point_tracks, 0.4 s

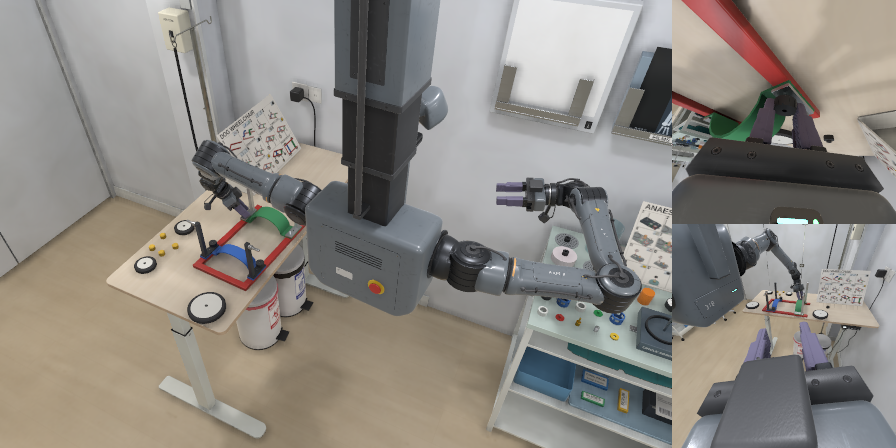R 496 -90 1501, -96 -3 26, 19 -76 62, 44. L -370 -51 2023, 49 56 67, -28 -62 73, 28. Base. Camera 2228, -1 -75 -66
0: (542.2, 193.6, 1.469)
1: (499.6, 200.8, 1.481)
2: (499.4, 185.4, 1.521)
10: (225.2, 192.7, 1.943)
11: (243.2, 206.9, 2.041)
12: (244.9, 214.0, 2.006)
base: (0.000, 0.000, 0.000)

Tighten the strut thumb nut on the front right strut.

0: (542.1, 193.8, 1.470)
1: (499.6, 200.9, 1.481)
2: (499.3, 185.5, 1.521)
10: (225.1, 189.7, 1.956)
11: (244.7, 205.1, 2.048)
12: (242.5, 215.1, 2.001)
base: (0.000, 0.000, 0.001)
